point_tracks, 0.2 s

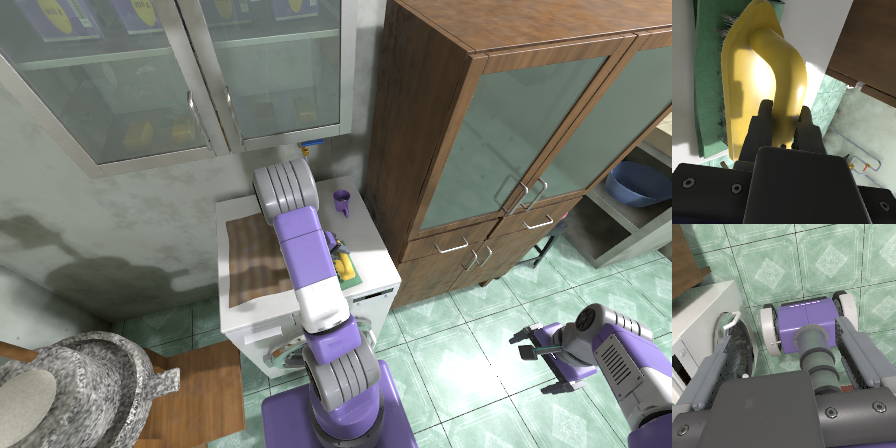R 438 310 620, 0 61 79, 29 76 -59, 94. L 21 95 915, 61 25 75, 68 -64 -35, 23. Camera 862, 0 -61 -79
0: (567.1, 348.0, 0.525)
1: (514.6, 336.5, 0.653)
2: (550.6, 390.4, 0.586)
10: (317.0, 245.1, 0.825)
11: (345.8, 248.1, 0.907)
12: (336.8, 255.9, 0.922)

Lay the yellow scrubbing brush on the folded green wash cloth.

0: (567.1, 348.1, 0.525)
1: (514.6, 336.6, 0.654)
2: (550.7, 390.4, 0.586)
10: (317.0, 245.1, 0.826)
11: (348.6, 245.8, 0.903)
12: (334.1, 258.3, 0.927)
